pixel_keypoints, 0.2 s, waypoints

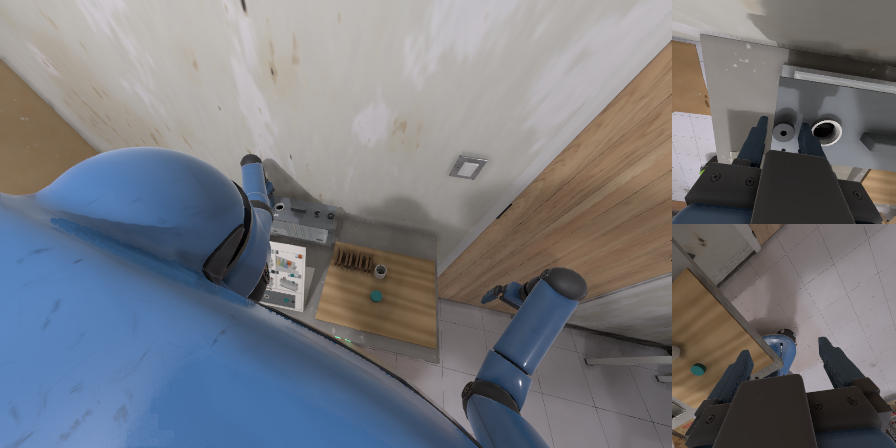R 516 265 693, 0 57 82, 79 50 -35, 94. L -315 -94 1019, 0 57 82, 96 22 -15, 45. Base. Head 38 55. Camera 936, 0 -57 -82

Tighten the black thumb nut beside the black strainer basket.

R692608500 L423439500438468504423467495 B500500500
